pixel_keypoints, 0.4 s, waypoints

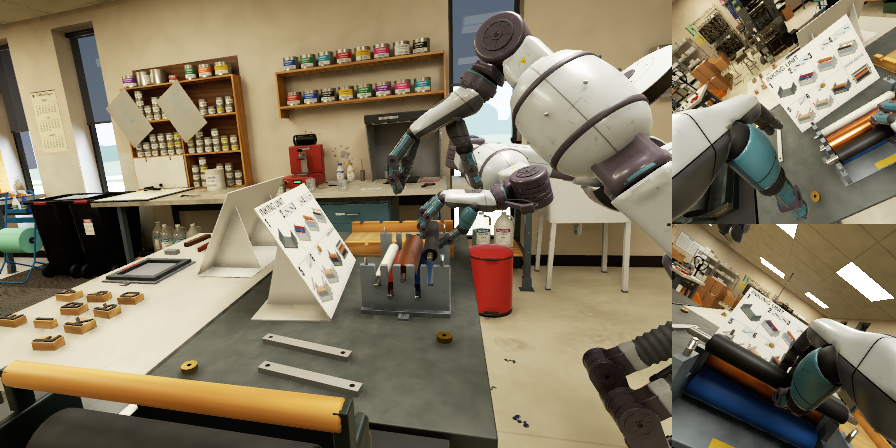R 243 31 987, -50 79 34, -82 -56 10, 25, tips 21 34 153, 30 79 155, 6 80 155. L 191 -80 752, 8 97 22, 96 -1 -28, 119, tips 21 14 152, 30 -130 154, 6 -130 154. Base. Camera 401, -8 -97 -22

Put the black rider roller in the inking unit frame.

R626467500601530501592519500t502529491i499481494m500490496 L597339500
